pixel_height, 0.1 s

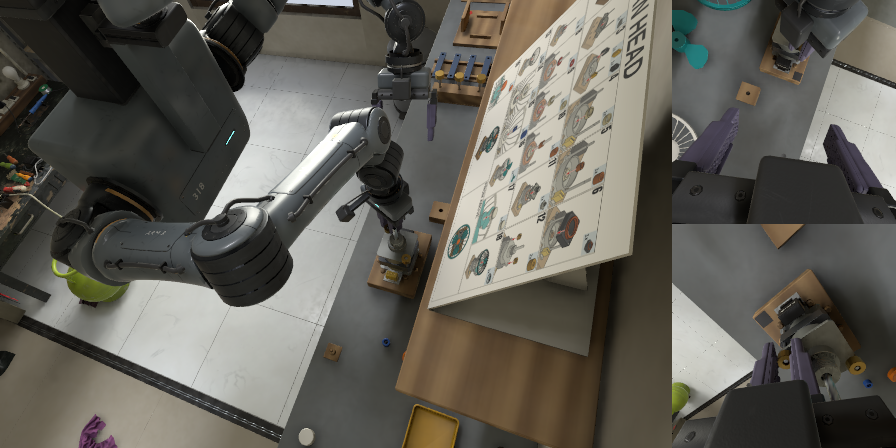R -48 801 451, 0 100 0, 65 0 -76, 17. L -1 689 595, -10 86 -49, -98 0 20, 94. Base. Camera 907, -18 85 49, 98 20 0

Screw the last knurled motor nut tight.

R391222106501504499515 L404132218 B500500500
